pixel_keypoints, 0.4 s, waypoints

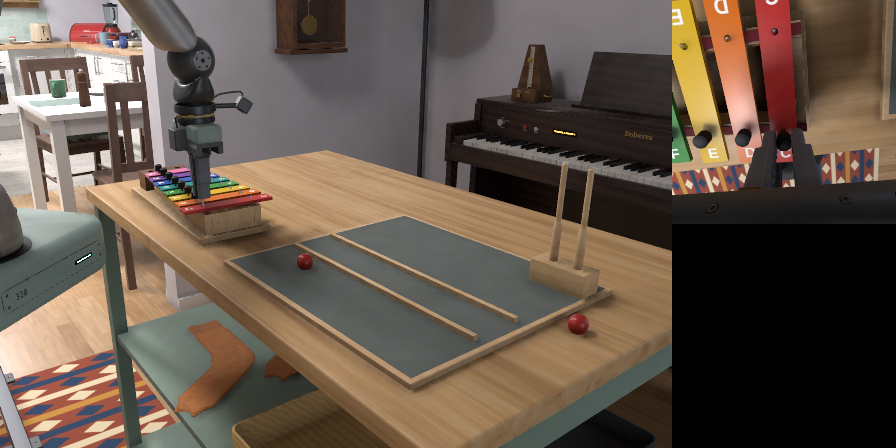R -237 -59 1080, 0 95 32, 55 27 -79, 13. Base. Camera 1186, 0 -95 -32

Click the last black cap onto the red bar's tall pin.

R360356502363455497368459507 B500500500
